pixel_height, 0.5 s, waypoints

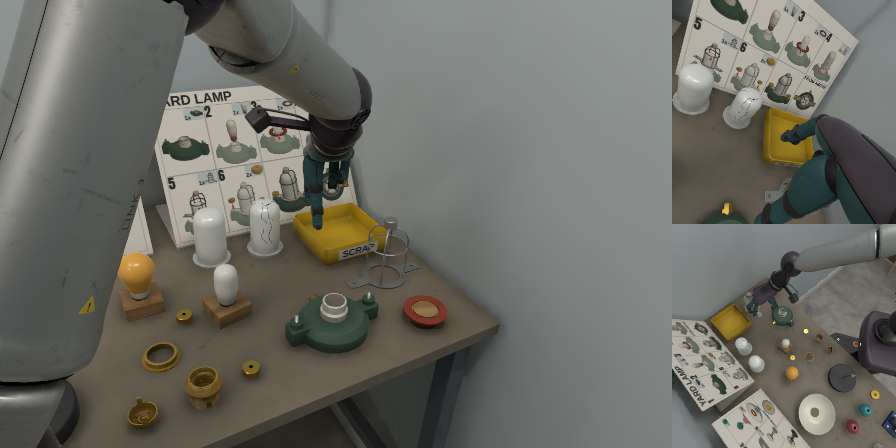R -11 380 711, 0 100 0, -11 0 99, 93, tips 15 -8 124, 23 97 127, 6 102 125, -10 40 66, -22 39 60. Camera 558, 3 50 86, 100 -6 0

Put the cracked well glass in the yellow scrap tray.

R298193175500496500489t500507501i500503499m500496500r500500499l501500499
